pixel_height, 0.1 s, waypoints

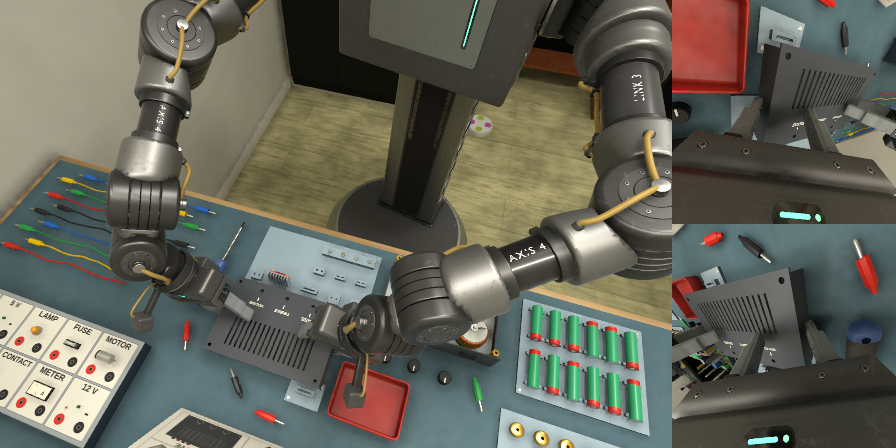R -195 663 229, 44 89 -14, -84 46 27, 58. L -34 661 176, -46 88 15, -83 -48 29, 59. Base. Camera 719, -1 85 53, 100 2 0

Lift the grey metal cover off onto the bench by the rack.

R241312052498498495496 L313336057501500505496 B500500500
